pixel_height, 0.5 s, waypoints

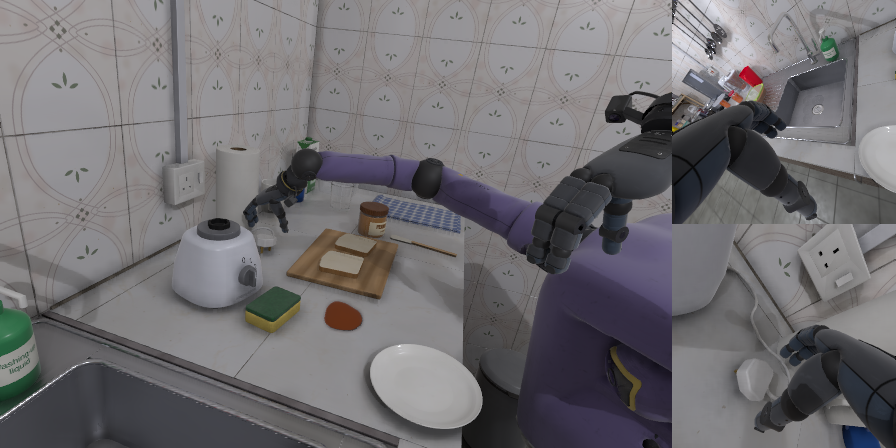R -126 365 887, 8 97 25, -95 0 30, 72, tips 17 -3 106, 26 84 107, 7 84 107. L 248 122 324, 0 100 0, 89 0 45, 83, tips 17 11 104, 26 -92 107, 7 -92 107. Camera 436, 4 36 93, 99 -12 0

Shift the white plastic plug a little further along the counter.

R266235039500500500489t500504501i500495500m500495500 L582247314500500500500
